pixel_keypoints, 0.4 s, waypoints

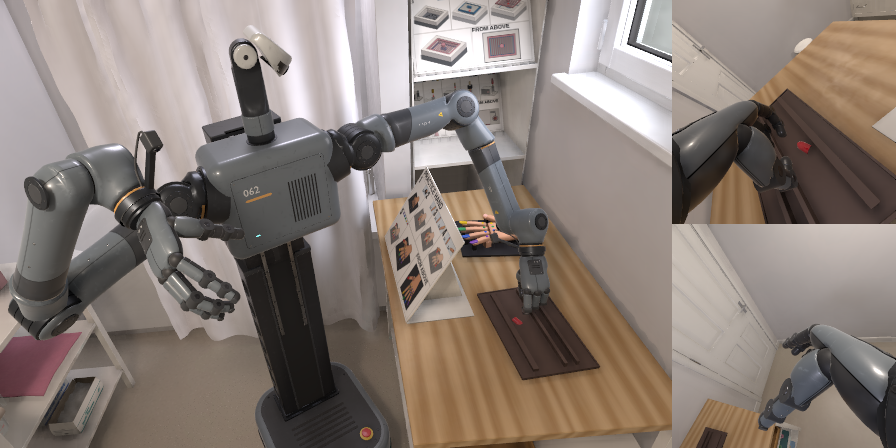R -145 57 623, 85 33 41, 5 72 -69, 96, tips 17 -13 122, 29 106 123, 6 107 125, -18 107 121. L 504 215 1191, 11 81 57, 6 -58 81, 17, tips 17 -23 107, 26 -70 108, 6 -44 75, -13 -40 66. Base. Camera 953, -11 -82 -56

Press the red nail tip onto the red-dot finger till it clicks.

R308518499 L697589496688630498695648491t500500501i500500500m500500500r500500500 B500500500
